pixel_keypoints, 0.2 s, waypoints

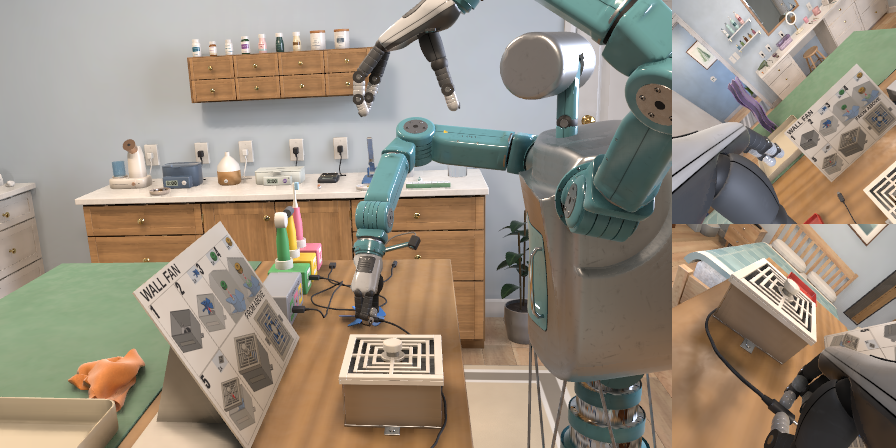R 68 201 1314, 5 97 25, -35 25 -90, 0, tips 17 35 106, 19 55 108, 7 45 63. L 97 -160 871, 5 97 25, 99 -2 -14, 96, tips 15 12 123, 21 -106 124, 4 -106 125. Base. Camera 580, -5 -97 -25

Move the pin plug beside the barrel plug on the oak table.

R542554526546632527541640524t500505498i501495498m500500500 L569179500 B500500500
